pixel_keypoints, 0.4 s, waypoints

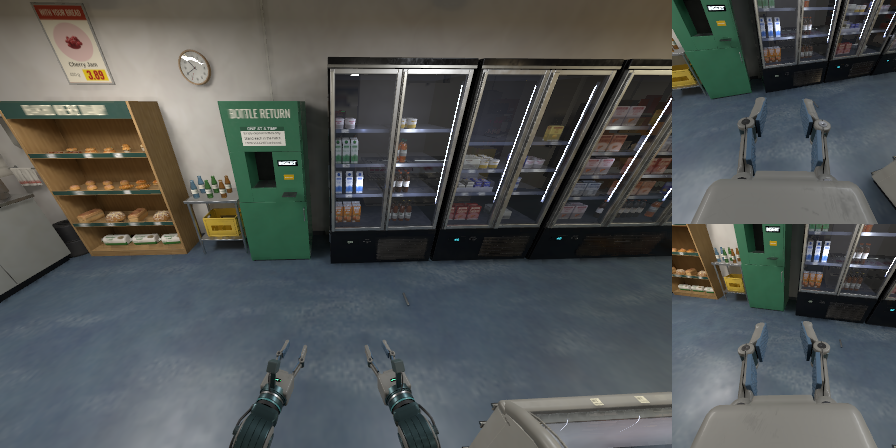R 122 376 673, -24 -37 90, 97 -17 19, 43. L -123 375 671, 24 -37 90, 97 17 -19, 44. Base. Head 0 28. Camera 861, 0 -88 -48

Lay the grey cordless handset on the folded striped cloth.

R558746502 L439747502468689501449680501 B571498458
